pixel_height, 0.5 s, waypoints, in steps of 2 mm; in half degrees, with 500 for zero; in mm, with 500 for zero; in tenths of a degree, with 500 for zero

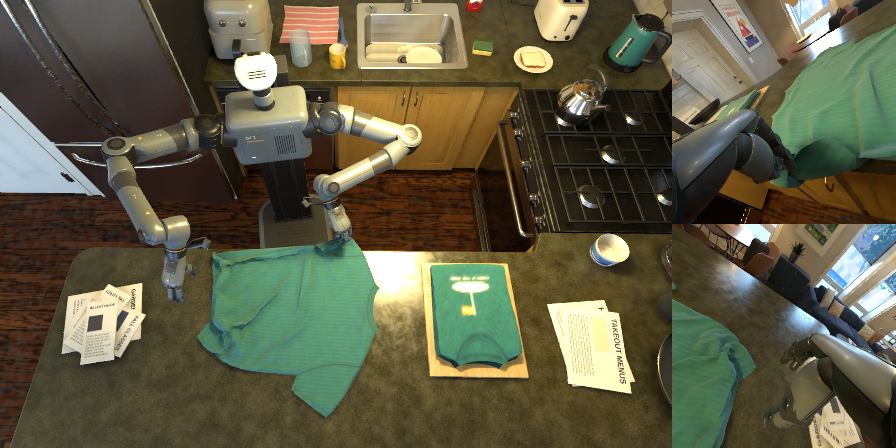R -494 1245 419, 0 100 0, -29 0 -96, 72, tips 17 2 124, 28 91 125, 6 91 124, -13 41 67. L -9 1403 659, 2 98 -17, -54 16 83, 0, tips 11 -48 120, 22 -35 118, 6 -63 126, -13 -48 119. Base. Camera 1459, -1 89 46, 100 1 0

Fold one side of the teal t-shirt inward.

R186284107500500500499t500500500i500500500m500500500r500500500 L337235028500500500500t510471482i499510494m500518492r500500500 B507500500
